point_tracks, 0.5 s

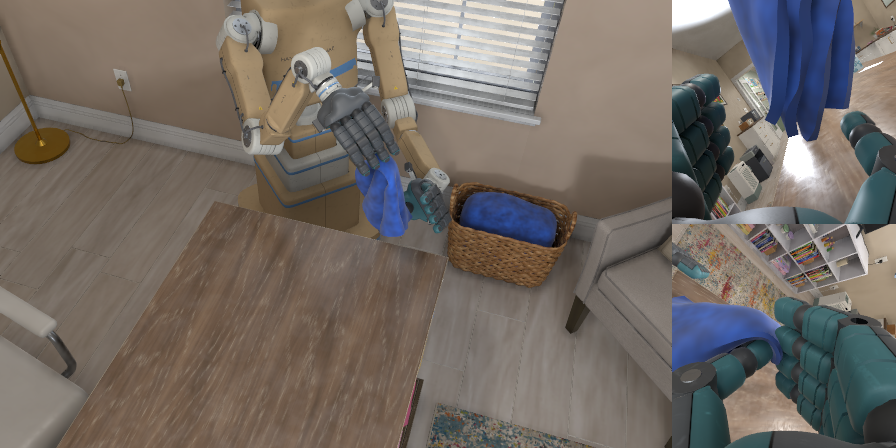R 95 -159 1510, 58 81 -3, 1 -5 -100, 0, tips 0 -25 177, 43 2 183, 14 2 183, -14 2 183, -43 1 183. L 194 -11 1712, -38 41 -83, -82 26 51, 118, tips 0 73 181, 43 -71 183, 14 -71 183, -14 -71 183, -43 -71 183. Camera 2145, 0 -68 -73
0: (345.8, 114.0, 1.513)
1: (375.0, 155.9, 1.520)
2: (375.7, 154.6, 1.499)
3: (0.000, -0.025, 0.177)
4: (0.043, 0.002, 0.183)
5: (0.014, 0.002, 0.183)
6: (-0.014, 0.002, 0.183)
7: (-0.043, 0.001, 0.183)
10: (419.9, 201.4, 1.811)
11: (385.4, 225.6, 1.747)
12: (430.8, 211.8, 1.676)
13: (0.000, 0.073, 0.181)
14: (0.043, -0.071, 0.183)
15: (0.014, -0.071, 0.183)
16: (-0.014, -0.071, 0.183)
17: (-0.043, -0.071, 0.183)

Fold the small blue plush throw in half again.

0: (345.8, 113.9, 1.513)
1: (375.1, 155.8, 1.520)
2: (375.8, 154.5, 1.500)
3: (0.000, -0.008, 0.171)
4: (0.043, -0.007, 0.179)
5: (0.014, -0.007, 0.179)
6: (-0.014, -0.007, 0.179)
7: (-0.043, -0.007, 0.179)
10: (419.1, 203.1, 1.803)
11: (386.3, 226.6, 1.736)
12: (428.0, 213.8, 1.671)
13: (0.000, 0.068, 0.181)
14: (0.043, -0.063, 0.183)
15: (0.014, -0.063, 0.183)
16: (-0.014, -0.063, 0.183)
17: (-0.043, -0.063, 0.183)
